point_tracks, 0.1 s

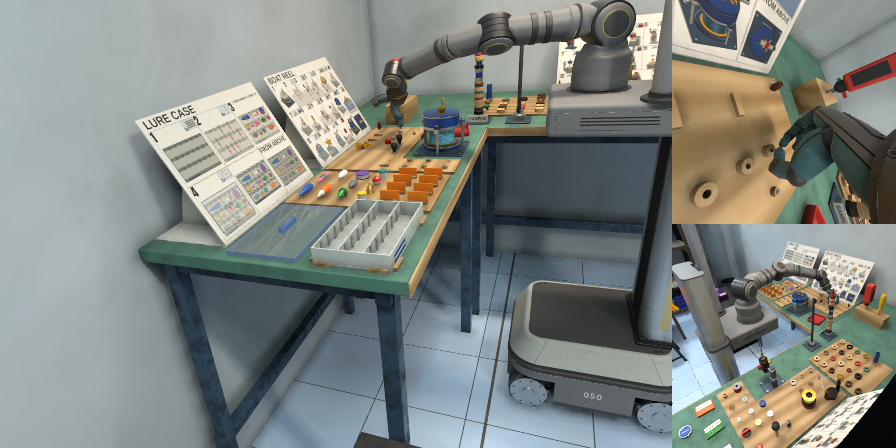R 217 -327 1588, 32 86 41, -3 -42 91, 0, tips 15 28 91, 16 46 91, 5 36 59. Base. Camera 1223, -11 -90 -42
0: (390.0, 90.8, 1.539)
1: (400.1, 126.3, 1.579)
2: (399.2, 124.9, 1.597)
3: (0.015, 0.028, 0.091)
4: (0.016, 0.046, 0.091)
5: (0.005, 0.036, 0.059)
base: (0.000, 0.000, 0.000)

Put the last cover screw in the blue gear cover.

0: (390.3, 89.9, 1.535)
1: (400.5, 125.5, 1.575)
2: (399.6, 124.1, 1.593)
3: (0.015, 0.031, 0.090)
4: (0.016, 0.044, 0.091)
5: (0.005, 0.037, 0.058)
